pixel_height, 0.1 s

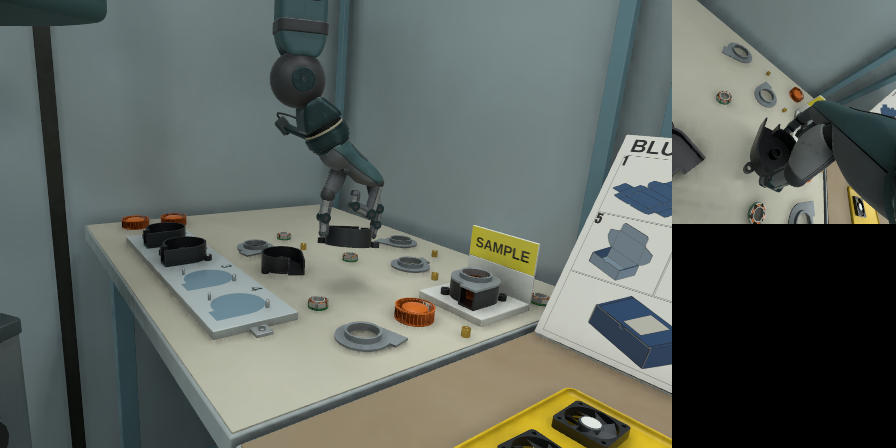R 32 188 721, -7 100 -7, 93 9 35, 46, tips 15 5 124, 16 86 125, 6 45 63. Base. Camera 286, 1 24 97, 100 -5 0

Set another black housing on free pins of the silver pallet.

R336218113482468509485t501522498i502478497m500500501 B500500500
